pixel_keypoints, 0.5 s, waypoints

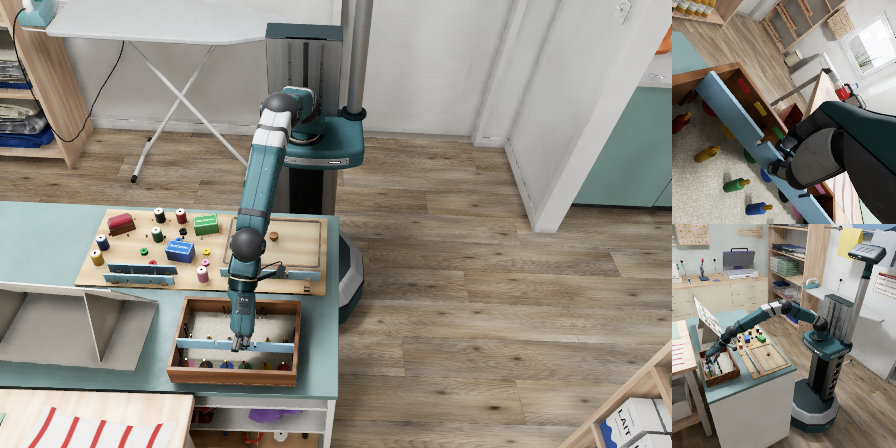R -220 276 1175, -24 74 62, 8 66 -75, 0, tips 16 39 123, 22 51 125, 4 51 125. Base. Camera 1133, 6 -68 -73

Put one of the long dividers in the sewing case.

R412630505t506532483i497481490m501485490 B500500500
